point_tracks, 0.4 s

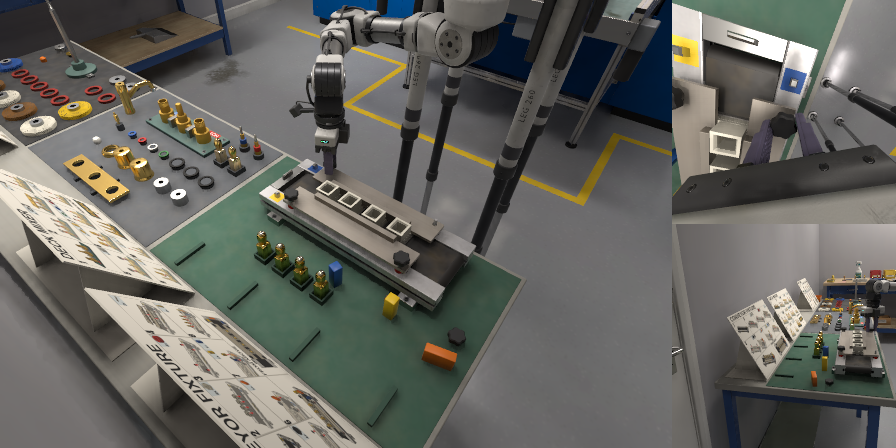R -14 -148 987, 1 69 73, 18 -71 68, 32. Base. Camera 715, 0 -69 -73
0: (328.6, 121.6, 0.900)
1: (327.5, 170.2, 0.969)
2: (331.5, 157.3, 1.005)
base: (0.000, 0.000, 0.000)

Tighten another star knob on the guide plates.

0: (328.3, 122.1, 0.899)
1: (325.3, 165.2, 0.983)
2: (332.2, 162.7, 0.990)
